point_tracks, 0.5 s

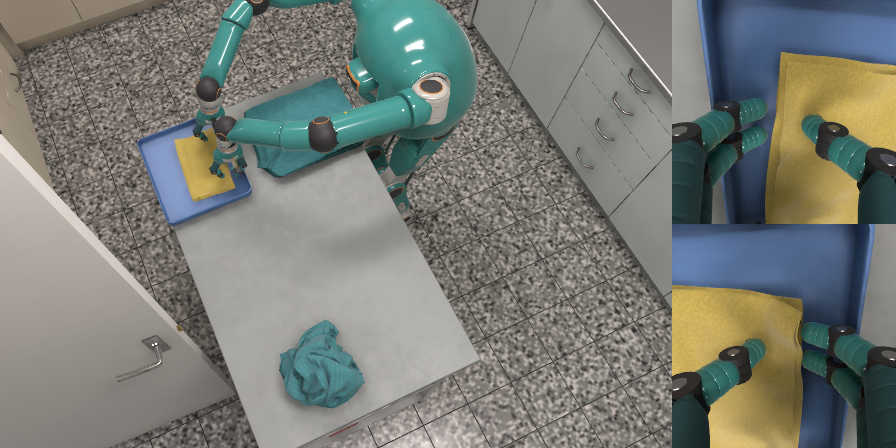R -404 -287 2056, -13 45 88, 90 -32 30, 25, tips 0 -22 146, 12 20 146, -12 20 146. L -340 -163 2000, -13 46 88, -90 32 -30, 25, tips 0 22 146, 12 -20 147, -12 -20 147. Base. Camera 1794, -1 -40 -92
0: (209.2, 112.3, 1.951)
1: (204.2, 136.7, 2.050)
2: (217.6, 132.8, 2.063)
3: (0.000, -0.022, 0.146)
4: (0.012, 0.020, 0.146)
5: (-0.012, 0.020, 0.146)
10: (226.8, 150.3, 1.894)
11: (220.9, 173.6, 1.993)
12: (234.2, 169.4, 2.006)
13: (0.000, 0.022, 0.146)
14: (0.012, -0.020, 0.147)
15: (-0.012, -0.020, 0.147)
base: (0.000, 0.000, 0.000)

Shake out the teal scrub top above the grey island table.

0: (204.4, 97.6, 1.881)
1: (192.6, 125.2, 1.972)
2: (216.4, 119.1, 1.998)
3: (0.000, -0.041, 0.146)
4: (0.012, 0.040, 0.146)
5: (-0.012, 0.040, 0.147)
10: (222.8, 136.7, 1.825)
11: (209.8, 163.3, 1.916)
12: (233.9, 156.5, 1.942)
13: (0.000, 0.041, 0.146)
14: (0.012, -0.040, 0.147)
15: (-0.012, -0.039, 0.147)
